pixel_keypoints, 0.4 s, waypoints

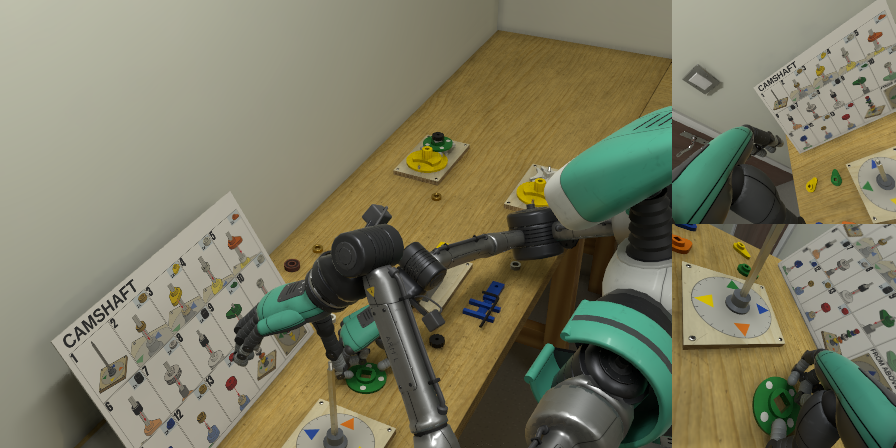R 50 255 1464, 4 82 58, -96 20 -21, 27, tips 16 18 106, 16 76 108, 6 43 74, -10 40 66, -21 39 59. L -51 163 1089, 4 82 58, 95 15 -28, 96, tips 15 12 123, 21 -106 124, 4 -106 125, -13 -107 122, -28 -104 102. Base. Camera 1059, -4 -82 -57

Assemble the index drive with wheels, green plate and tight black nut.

R527649503543722503514733502t500501501i500500500m500500500r499500500l500500499 B500500500
